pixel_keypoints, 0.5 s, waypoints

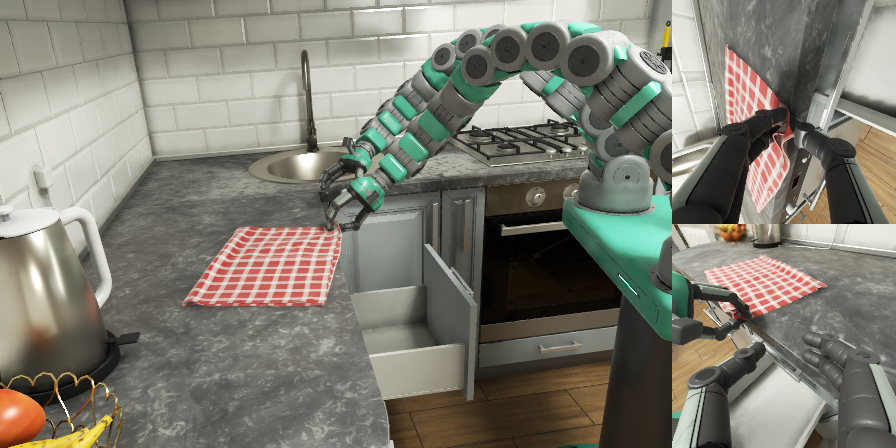R -5 -90 1405, -52 70 -48, -79 -18 59, 40, tips 0 -29 146, 12 28 146, -12 28 147. L -6 5 1279, -73 68 6, 64 65 41, 0, tips 0 9 146, 12 -4 148, -12 -7 148. Camera 1324, -6 -93 -36

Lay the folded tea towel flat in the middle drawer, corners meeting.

R520405500505451502490446498t500500500i500500500m500500500 L530434495500492495493483492t500490495i500510495m500508496
